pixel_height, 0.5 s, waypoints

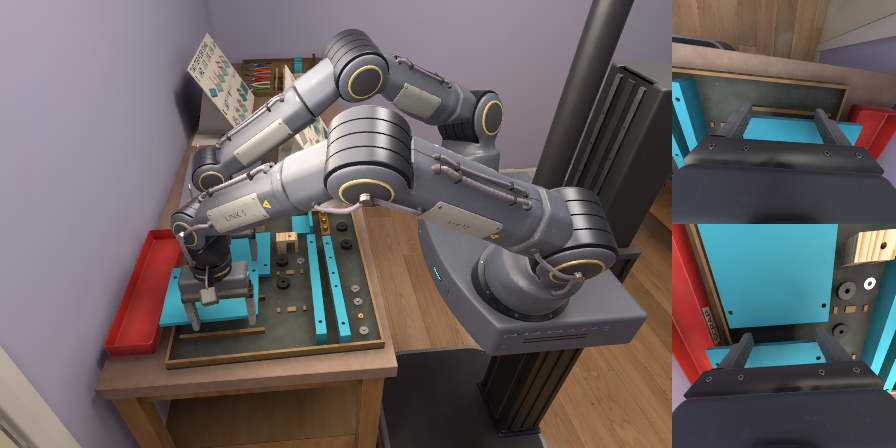R -227 630 677, -1 100 3, 99 0 13, 90. L -206 629 511, 1 100 -4, -99 0 -13, 90. Base. Camera 713, 0 62 78, 100 0 0

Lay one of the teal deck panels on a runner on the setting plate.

R205244094498496500500 L199296095502496500499 B500500500
